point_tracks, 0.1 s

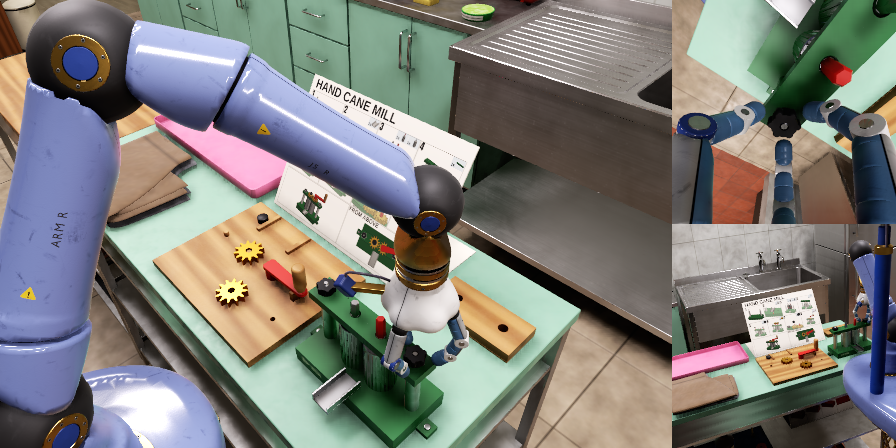R 105 170 693, 5 77 64, 66 -51 55, 40, tips 0 -28 147, 25 14 147, -24 14 147. Base. Camera 720, -5 -76 -64
0: (419.4, 289.6, 0.616)
1: (401.5, 367.2, 0.676)
2: (428.0, 337.6, 0.710)
3: (0.000, -0.028, 0.147)
4: (0.025, 0.014, 0.147)
5: (-0.024, 0.014, 0.147)
base: (0.000, 0.000, 0.000)

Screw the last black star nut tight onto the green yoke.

0: (419.1, 289.3, 0.617)
1: (412.0, 370.9, 0.672)
2: (416.7, 333.7, 0.716)
3: (0.000, -0.028, 0.146)
4: (0.024, 0.014, 0.147)
5: (-0.024, 0.014, 0.146)
